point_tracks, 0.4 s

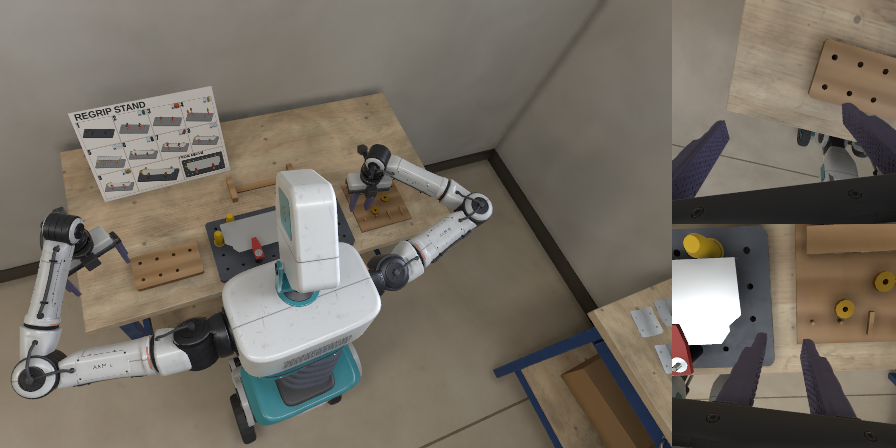R 76 -58 1454, -15 48 86, 97 -9 22, 39. L -612 131 1161, -15 47 87, 70 -57 43, 128. Base. Camera 1328, 15 -48 -87
0: (366.0, 185.0, 1.350)
1: (349.5, 206.1, 1.447)
2: (366.7, 204.6, 1.460)
10: (84.8, 254.3, 1.057)
11: (126.1, 256.1, 1.193)
12: (73.4, 291.0, 1.129)
base: (0.000, 0.000, 0.000)

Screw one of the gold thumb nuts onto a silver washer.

0: (384.7, 176.1, 1.384)
1: (367.0, 197.3, 1.481)
2: (384.4, 195.6, 1.495)
10: (84.8, 254.2, 1.057)
11: (126.1, 256.1, 1.193)
12: (73.4, 291.0, 1.129)
